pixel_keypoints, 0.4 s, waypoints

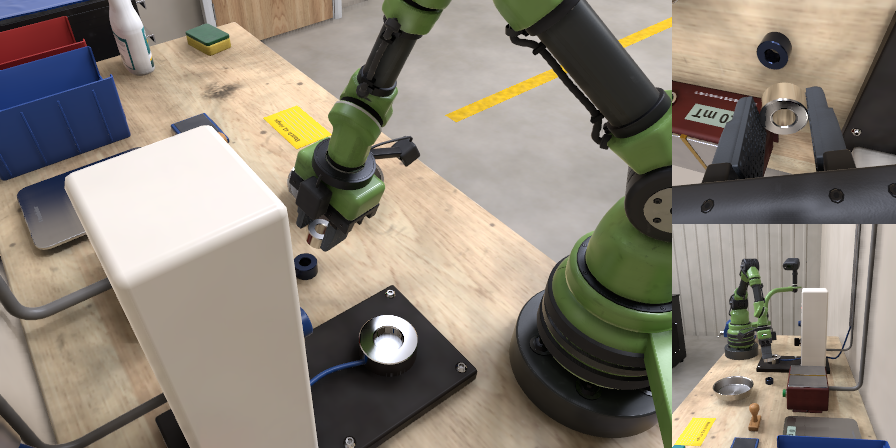R -16 2 686, -23 62 75, 69 64 -33, 33. Camera 580, -4 -73 -69

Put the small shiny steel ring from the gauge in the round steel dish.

R487321677482419648489431659
